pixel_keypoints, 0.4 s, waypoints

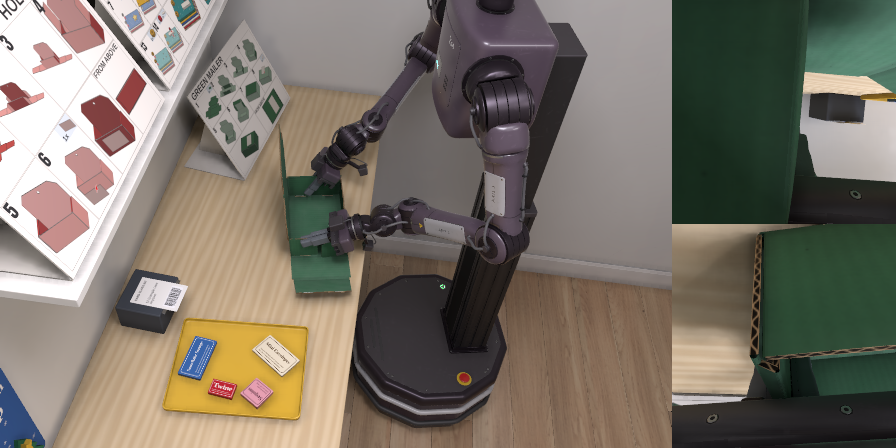R -77 -100 1898, -57 59 57, 7 73 -68, 10. L -78 44 1715, -95 25 19, 6 73 -68, 2. Base. Camera 1349, 5 -68 -73

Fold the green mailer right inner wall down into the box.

R495412507472448505473455509 L515509505470528504471522501 B500500500
